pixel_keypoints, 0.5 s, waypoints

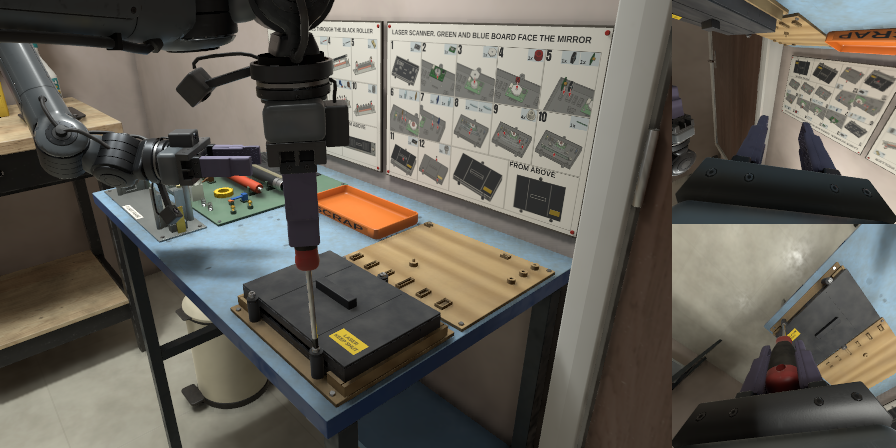R -31 0 485, 4 91 41, -6 -41 91, 32. L -133 -96 761, 99 1 -12, 11 -42 90, 44. Base. Camera 385, -3 -91 -41

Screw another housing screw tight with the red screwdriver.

R460316515459504554478497475 L336404500417395500405414500 B500500500
